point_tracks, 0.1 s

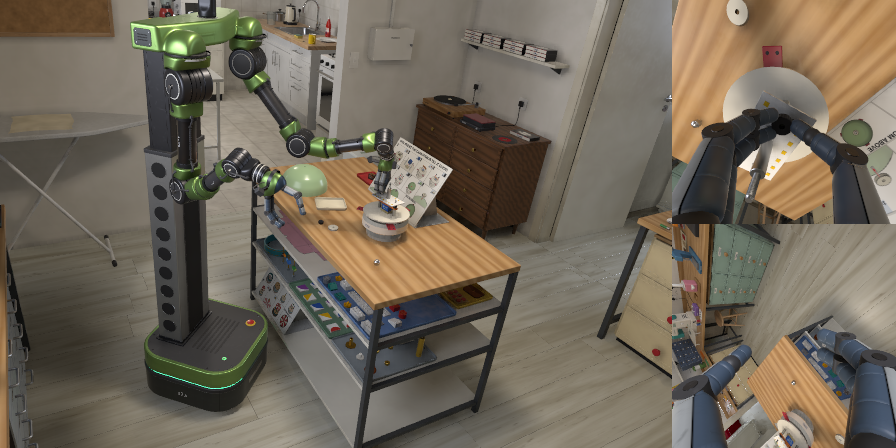R -140 -23 1664, 49 86 12, -80 39 46, 72, tips 0 -45 145, 12 44 147, -12 44 147. L 192 -144 2251, -13 90 41, 48 -30 82, 13, tips 0 15 144, 12 -14 145, -12 -15 146. Base. Camera 1093, 9 -88 -47
0: (270.1, 181.6, 1.649)
1: (301.2, 209.6, 1.643)
2: (278.4, 221.4, 1.685)
3: (0.000, -0.045, 0.145)
4: (0.012, 0.044, 0.147)
5: (-0.012, 0.044, 0.147)
10: (385.9, 161.2, 2.203)
11: (382.7, 187.6, 2.265)
12: (379.4, 189.5, 2.238)
13: (0.000, 0.015, 0.144)
14: (0.012, -0.014, 0.145)
15: (-0.012, -0.015, 0.146)
base: (0.000, 0.000, 0.000)

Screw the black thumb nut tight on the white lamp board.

0: (270.0, 181.6, 1.649)
1: (301.1, 209.6, 1.642)
2: (278.2, 221.4, 1.685)
5: (-0.012, 0.045, 0.147)
10: (386.8, 161.7, 2.198)
11: (383.2, 188.6, 2.254)
12: (379.0, 188.6, 2.247)
13: (0.000, -0.005, 0.134)
14: (0.012, -0.001, 0.140)
15: (-0.012, 0.001, 0.139)
base: (0.000, 0.000, -0.001)
